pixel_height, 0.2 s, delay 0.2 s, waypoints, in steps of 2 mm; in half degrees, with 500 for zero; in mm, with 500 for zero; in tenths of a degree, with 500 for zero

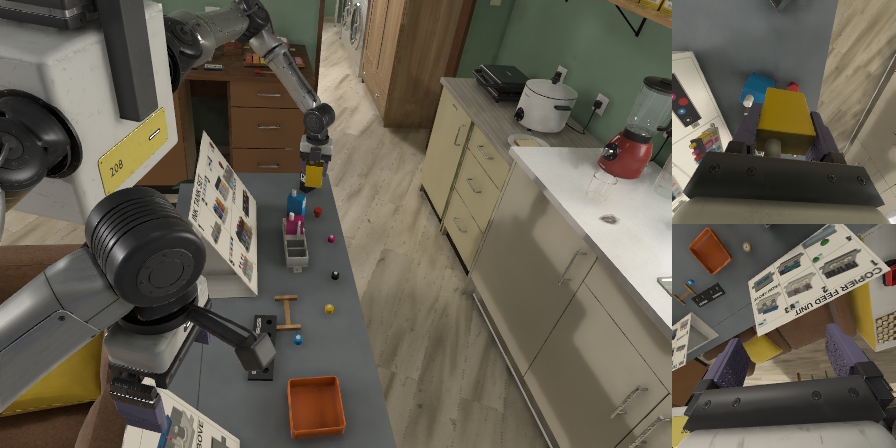R -125 430 277, 0 100 0, -20 0 -98, 94. L 14 765 1227, 0 100 0, 100 0 -6, 52. Base. Camera 1791, 7 62 78, 99 -10 0

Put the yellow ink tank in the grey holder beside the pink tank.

R171370681 L300183511500488500489 B500500500
